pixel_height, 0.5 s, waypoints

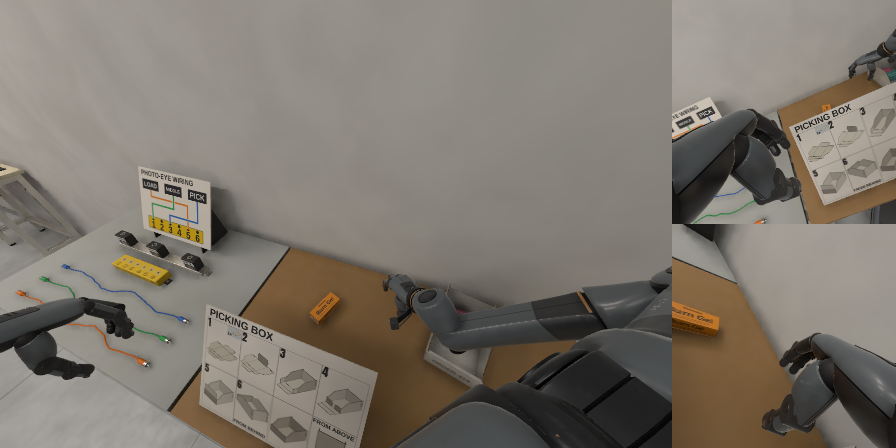R 182 629 388, 3 98 18, -24 -17 96, 67, tips 17 5 124, 27 88 125, 6 88 125, -16 89 121. L -381 391 152, 24 97 -7, -26 0 -97, 43, tips 17 -17 123, 26 -76 125, 6 -76 124, -15 -77 121. Base. Camera 760, 0 64 77, 100 0 0

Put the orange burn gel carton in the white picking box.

R332294108481436498501t500500500i500500500m500500500r500500500 L103347369500500500499t500500500i500500500m500500500r500500500 B500500500
